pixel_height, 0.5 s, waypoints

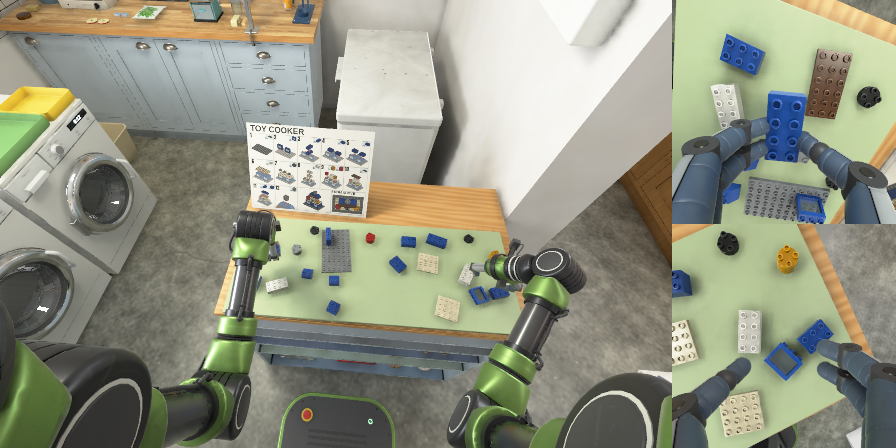R 435 789 354, 19 95 23, 90 -8 -43, 62, tips 0 -40 145, 12 39 146, -12 39 146. L -190 794 450, 0 100 0, -14 0 99, 21, tips 0 18 145, 12 -19 147, -12 -19 147. Base. Camera 902, 0 83 56, 100 0 0

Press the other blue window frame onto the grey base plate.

R492281109487542520501t500500500i500500500m500500500 L271248107500500500485t500493498i500506498m500506498 B500500500
